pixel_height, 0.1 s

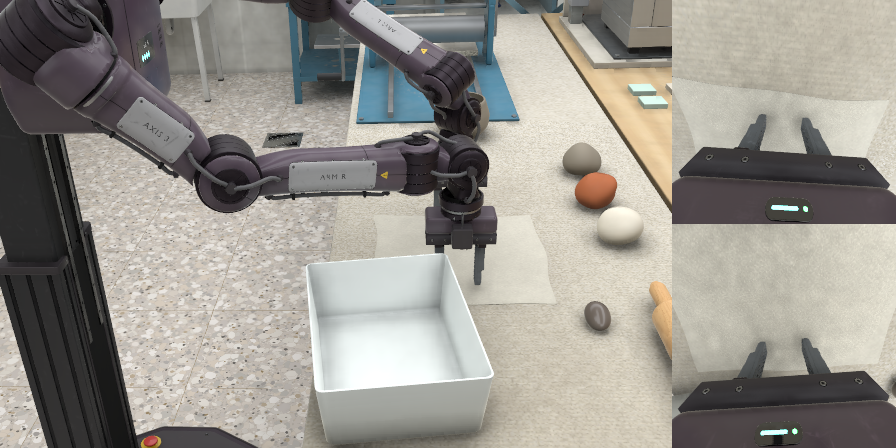R 172 699 1091, 0 100 0, 100 0 -6, 50. L 193 699 1299, 0 100 0, 100 0 -7, 50. Camera 721, -2 48 88, 100 5 0

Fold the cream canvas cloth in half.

R457279015 L453219014500500500500
